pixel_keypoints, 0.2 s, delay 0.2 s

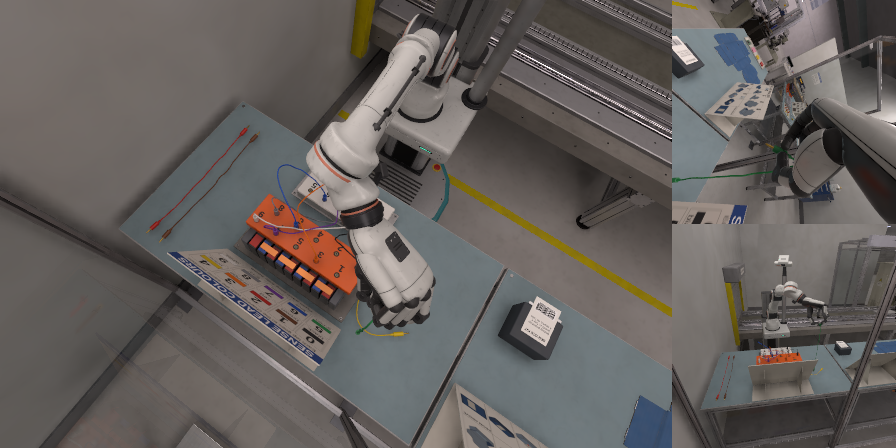R 83 160 653, -17 78 61, 79 47 -38, 0, tips 25 51 155, 26 78 157, 10 64 88, -15 61 79, -31 60 72. Base. Camera 1113, 5 -35 -94

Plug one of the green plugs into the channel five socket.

R571553479545623479557635475t503509495i501493497m500500500r500500500l501500500
